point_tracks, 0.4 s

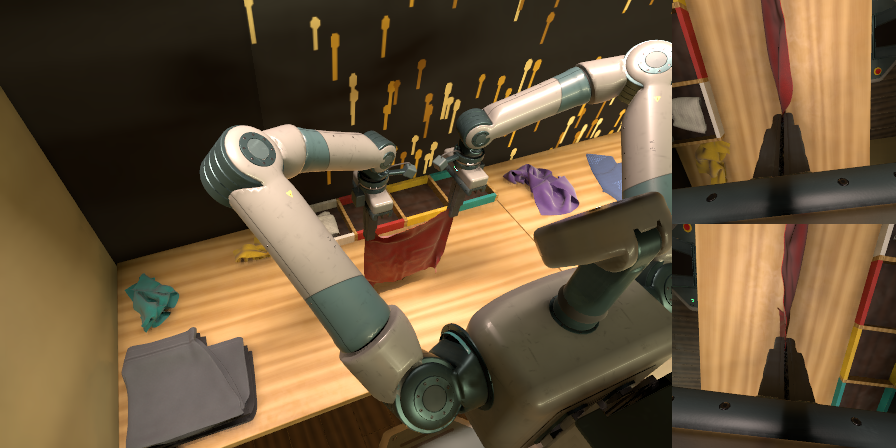R 311 -35 1118, 1 68 73, -33 -69 64, 2. L 84 25 1065, 1 68 73, 33 69 -64, 2. Base. Camera 1097, -1 -68 -73
0: (461.1, 175.7, 1.030)
1: (453.6, 212.7, 1.111)
2: (449.5, 207.2, 1.125)
10: (370.5, 198.7, 0.977)
11: (369.8, 235.9, 1.058)
12: (366.5, 229.9, 1.072)
base: (0.000, 0.000, 0.000)

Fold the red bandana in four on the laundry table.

0: (461.3, 176.0, 1.031)
1: (453.8, 212.8, 1.113)
2: (450.0, 207.7, 1.126)
10: (370.2, 199.1, 0.977)
11: (369.5, 235.9, 1.059)
12: (366.5, 230.4, 1.072)
